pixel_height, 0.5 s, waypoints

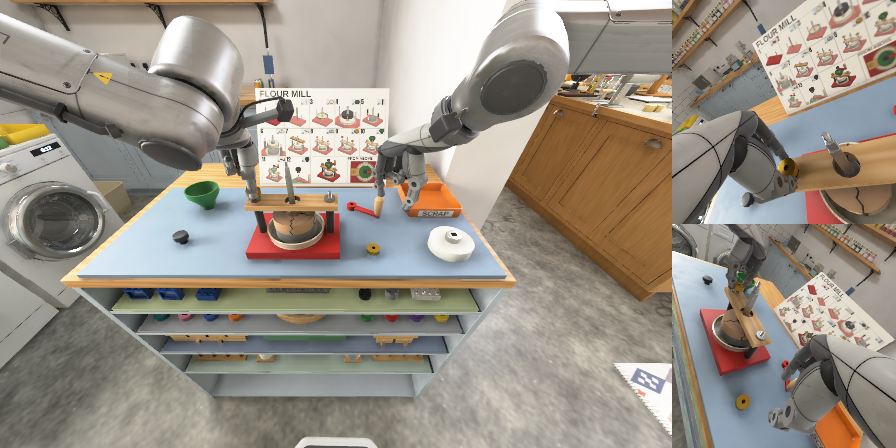R 107 228 357, 0 100 0, -56 0 83, 27, tips 14 20 134, 16 81 136, 7 47 80, -11 43 71. L -169 233 397, 0 100 0, 37 0 -93, 12, tips 15 -31 134, 17 -69 136, 7 -48 68, -11 -47 60. Camera 381, 0 63 77, 100 0 0

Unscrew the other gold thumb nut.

R392196153500500500501t500500500i500500500m500500500r500500499 L252188148500500500509t499507500i500492500m500500501r500501501
